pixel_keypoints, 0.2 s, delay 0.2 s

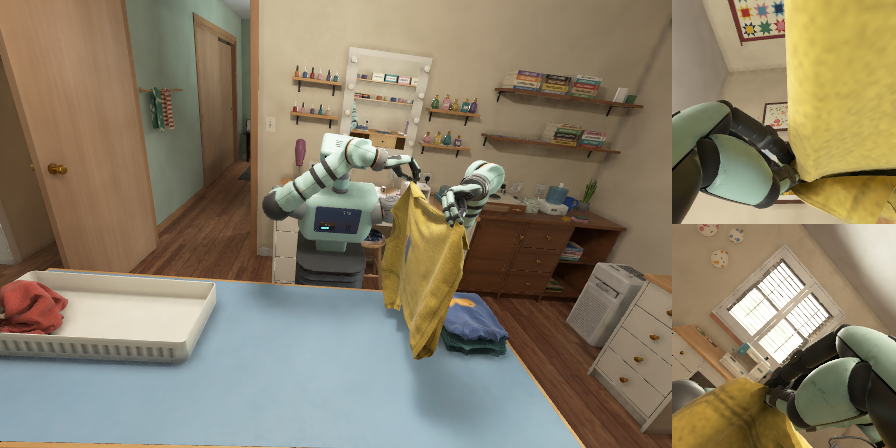R 231 -130 913, 55 74 39, 83 -53 -17, 0, tips 15 42 102, 19 49 107, 4 42 105. L 259 -3 643, -15 83 -54, 85 38 36, 0, tips 12 -42 101, 19 -47 106, 2 -42 103. Base. Camera 1514, 11 -91 -41

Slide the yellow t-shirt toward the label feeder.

R552404519567455518573451518t504531478i496469482m500488492 L608452509615521518607518520t506472481i496528484m502509494 B500500500
